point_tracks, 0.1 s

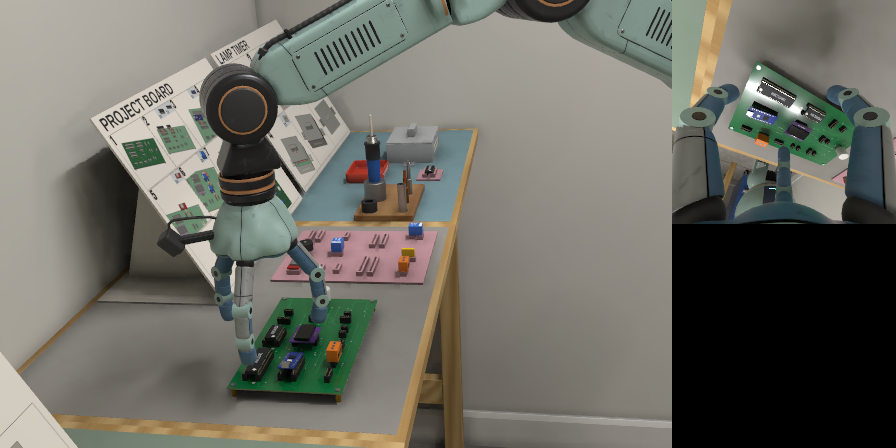R -81 110 962, 8 93 35, 20 -36 91, 109, tips 0 -64 149, 53 31 149, -54 31 149. Camera 1354, -8 -93 -36
0: (251.4, 221.3, 0.920)
1: (246.7, 348.7, 0.904)
2: (278.6, 295.2, 1.021)
3: (0.000, -0.064, 0.149)
4: (0.053, 0.031, 0.149)
5: (-0.054, 0.031, 0.149)

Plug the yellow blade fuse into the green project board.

0: (251.3, 221.4, 0.920)
1: (241.9, 356.6, 0.889)
2: (282.2, 289.2, 1.036)
3: (0.000, -0.082, 0.146)
4: (0.071, 0.041, 0.146)
5: (-0.071, 0.041, 0.146)
